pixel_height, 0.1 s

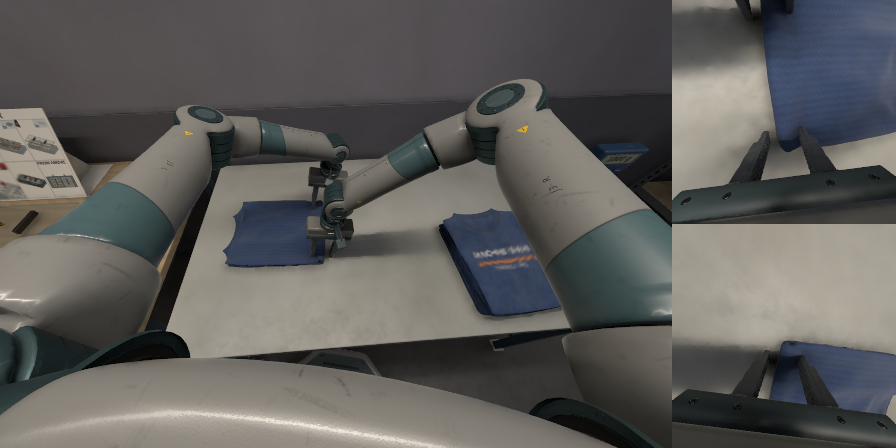R -47 660 358, -20 98 -2, -98 -20 -7, 52. L -55 659 561, -20 98 -2, -98 -20 -7, 52. Base. Camera 684, 0 81 59, 100 0 0

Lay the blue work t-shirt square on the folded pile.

R321253018500500500500 L321206018500500500500 B500500500
